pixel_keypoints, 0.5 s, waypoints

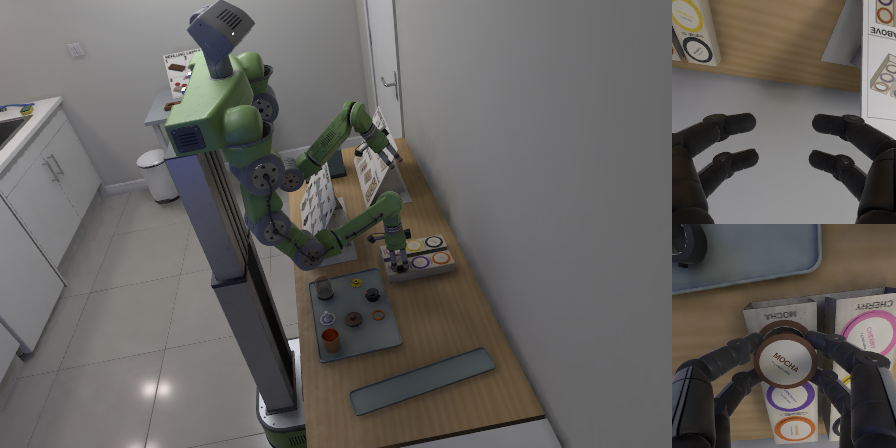R 219 131 1641, 21 76 61, -3 -62 79, 36, tips 18 -26 146, 18 26 146, -18 25 147, -18 -24 146. L 212 -234 1729, 61 53 58, -25 -57 78, 46, tips 19 31 131, 18 -31 131, -18 -31 131, -18 31 131. Base. Camera 1203, -15 -78 -61

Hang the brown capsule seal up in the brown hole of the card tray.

R557518502563567500561548505t500500500i500500500m500501500r500499500 L538372500i500500500m500500500r500500500 B500500500
